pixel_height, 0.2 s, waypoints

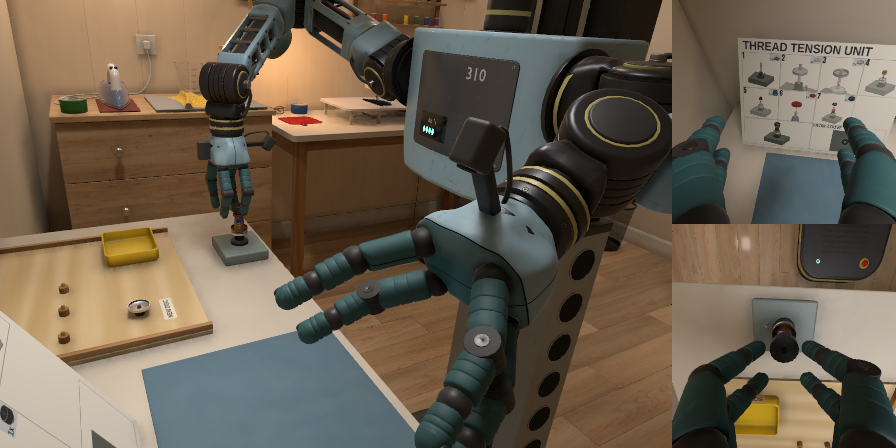R -182 325 847, 0 100 0, 51 0 -86, 35, tips 19 -26 131, 19 25 131, -19 25 131, -19 -24 131. L 26 178 219, -74 47 -49, -55 0 83, 112, tips 19 66 131, 19 -66 131, -19 -66 131, -19 66 131. Base. Camera 428, 2 38 92, 100 -6 0

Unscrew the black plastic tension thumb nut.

R228202103500565500501t500500500i500500500m500499500r500500500 L364366251500500499500 B500500500
